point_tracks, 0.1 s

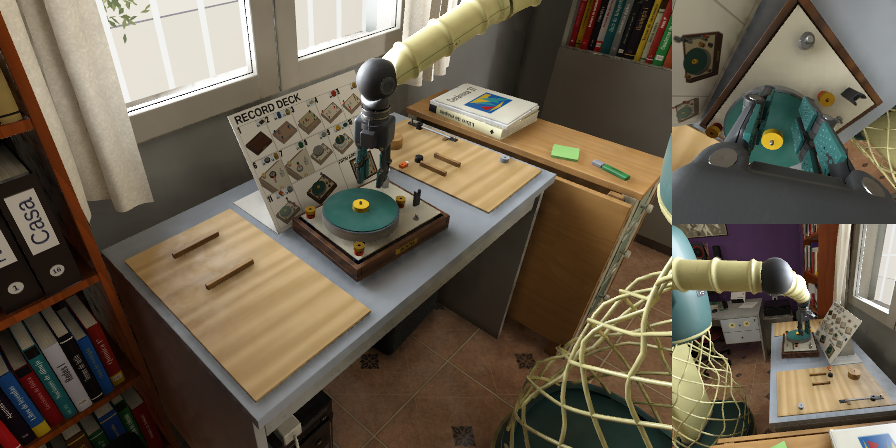R 87 -118 1135, 0 79 61, 91 24 -33, 35. Base. Camera 734, -1 -79 -61
0: (373.7, 127.3, 1.062)
1: (360.7, 171.1, 1.144)
2: (382.4, 175.9, 1.126)
base: (0.000, 0.000, 0.000)

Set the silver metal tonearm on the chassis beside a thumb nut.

0: (379.5, 120.8, 1.095)
1: (367.2, 163.0, 1.180)
2: (386.9, 169.3, 1.156)
